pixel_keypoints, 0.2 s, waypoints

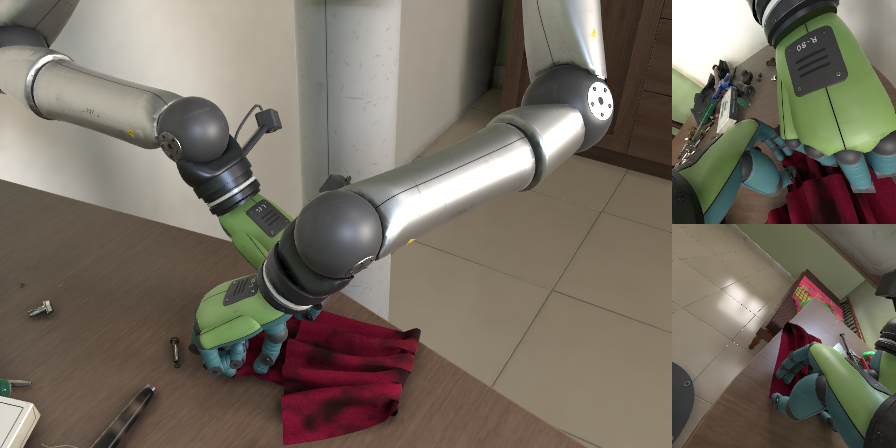R -50 88 850, 2 81 58, 83 31 -46, 21, tips 15 28 124, 24 65 125, 6 65 125, -10 40 66, -22 39 60. L -93 144 773, 3 79 62, 98 9 -15, 16, tips 16 -32 123, 24 -62 124, 6 -63 124, -10 -41 64, -21 -39 58. Camera 577, -1 -82 -58

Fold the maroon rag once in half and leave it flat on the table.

R449489503445611499464623506t502514497i499495499m500494498r500500498l501500498 L398580503420708504402705501t501483494i499507497m500507497r500500497l501500498
